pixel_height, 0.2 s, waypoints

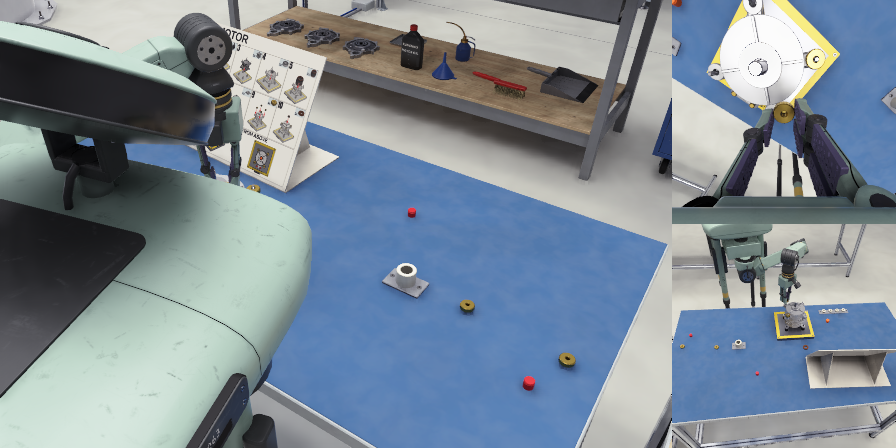R -192 593 888, 1 100 0, 100 -1 4, 24. Base. Camera 796, 0 61 79, 100 0 0

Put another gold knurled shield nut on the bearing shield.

R223183203500500500488 B478487526
